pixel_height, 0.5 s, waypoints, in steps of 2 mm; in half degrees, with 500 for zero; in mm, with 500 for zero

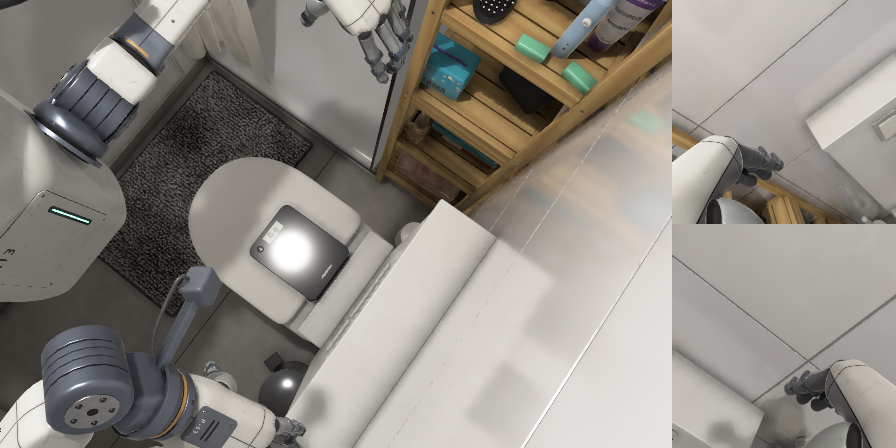R -91 592 -101, 0 100 0, 81 0 -59, 96, tips 15 -12 123, 21 106 124, 4 106 125, -13 107 122, -28 104 102. L 13 588 318, 0 100 0, -81 0 59, 96, tips 15 12 123, 21 -106 124, 4 -106 125, -13 -107 122, -28 -104 102. Camera 1840, 0 99 16, 100 0 0

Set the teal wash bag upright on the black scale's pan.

R260392592500500500500 L345068594
